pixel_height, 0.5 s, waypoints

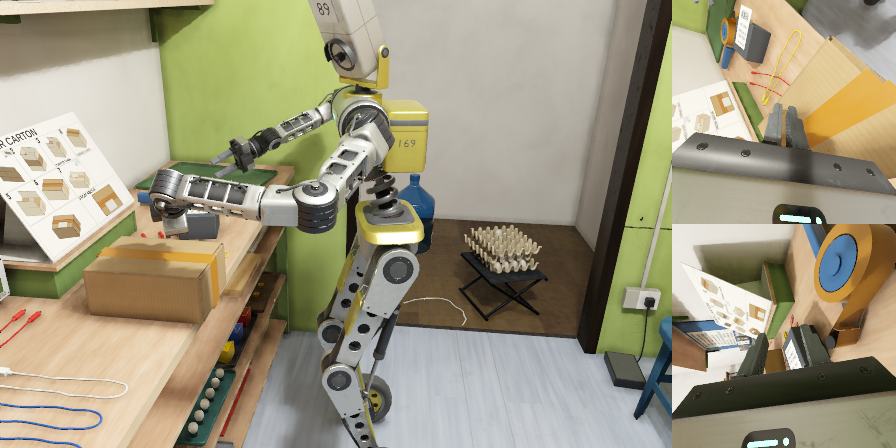R -376 525 1734, -79 34 -51, 12 90 42, 46. L -359 494 1179, -18 67 72, 26 74 -63, 7. Base. Camera 675, 1 38 92, 100 -1 0

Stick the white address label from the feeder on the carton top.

R243171158455465499500 L175224181500500500501 B500500500
